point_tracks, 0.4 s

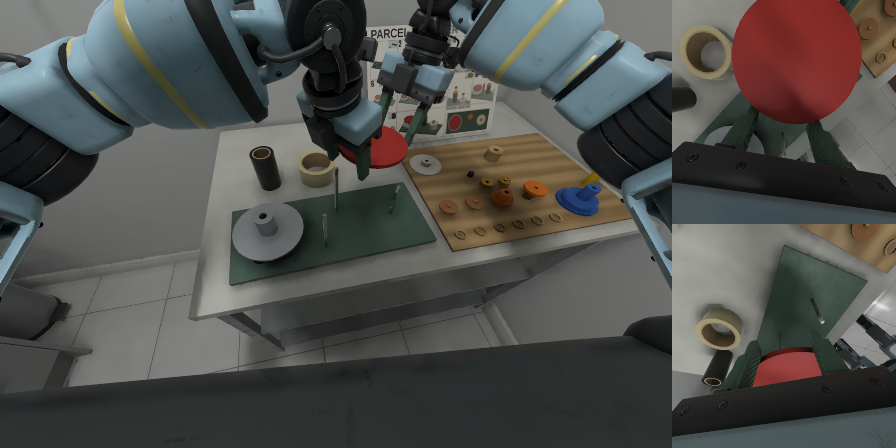R 113 -182 449, -20 70 69, 71 59 -39, 61. L 20 -108 390, 17 40 90, 71 58 -39, 61. Base. Head -5 54. Camera 441, 0 -58 -81
0: (418.9, 60.3, 0.366)
1: (375.7, 123.6, 0.465)
2: (408.5, 141.0, 0.433)
10: (335.2, 99.5, 0.281)
11: (364.4, 172.7, 0.374)
12: (330.4, 150.5, 0.405)
base: (0.000, 0.000, 0.000)
head: (-0.080, 0.949)

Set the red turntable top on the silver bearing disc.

0: (417.2, 60.9, 0.365)
1: (373.8, 124.5, 0.462)
2: (406.6, 141.8, 0.431)
10: (336.6, 98.9, 0.282)
11: (365.8, 171.4, 0.375)
12: (332.0, 149.5, 0.406)
base: (-0.005, 0.014, 0.000)
